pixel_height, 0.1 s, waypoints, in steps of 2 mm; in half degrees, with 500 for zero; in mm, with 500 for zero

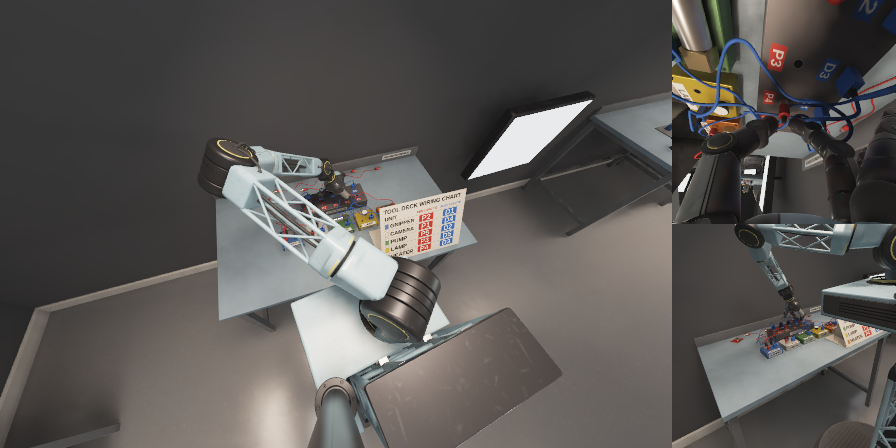R 50 923 775, 44 87 24, -47 0 88, 13, tips 0 -20 176, 30 124 157, 0 16 178, -30 121 160. Camera 1887, 0 85 53, 100 0 0

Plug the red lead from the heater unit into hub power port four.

R344192481500500500499t500500500i500501499m500500499r500504496
